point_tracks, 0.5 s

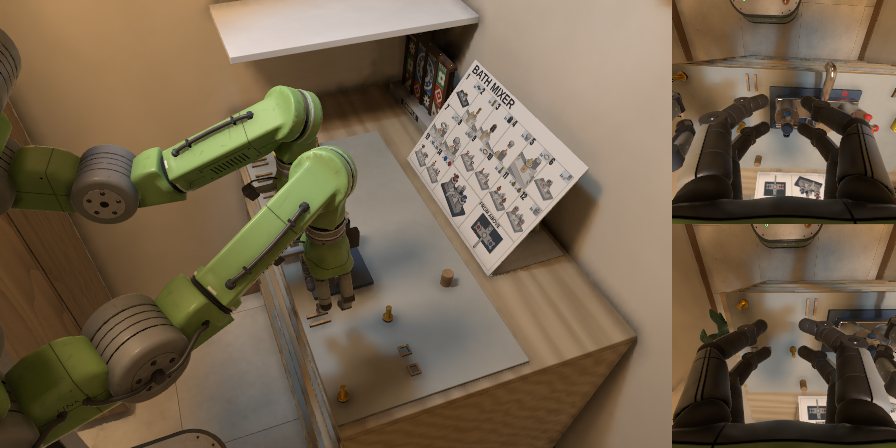R -16 114 873, 0 70 72, -34 -67 65, 34, tips 18 -25 146, 18 24 147, -18 24 147, -18 -24 147. L -67 12 970, 0 69 72, -34 -68 65, 34, tips 18 25 147, 18 -25 147, -18 -25 147, -18 25 147. Base. Camera 896, 0 -69 -72
0: (324.3, 243.6, 0.787)
1: (330.9, 304.7, 0.856)
2: (320.0, 279.9, 0.891)
3: (0.018, -0.025, 0.146)
4: (0.018, 0.024, 0.147)
5: (-0.018, 0.024, 0.147)
6: (-0.018, -0.024, 0.147)
10: (294.8, 180.5, 0.884)
11: (294.0, 219.5, 0.988)
12: (302.8, 239.8, 0.953)
13: (0.018, 0.025, 0.147)
14: (0.018, -0.025, 0.147)
15: (-0.018, -0.025, 0.147)
16: (-0.018, 0.025, 0.147)
base: (0.000, 0.000, 0.000)

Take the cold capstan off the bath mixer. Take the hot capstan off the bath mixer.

0: (324.3, 243.7, 0.787)
1: (330.9, 304.7, 0.856)
2: (320.0, 279.8, 0.891)
4: (0.018, 0.025, 0.147)
5: (-0.018, 0.025, 0.147)
6: (-0.018, -0.025, 0.147)
10: (294.9, 180.5, 0.884)
11: (294.0, 219.5, 0.988)
12: (302.9, 239.9, 0.953)
base: (0.036, 0.109, -0.016)
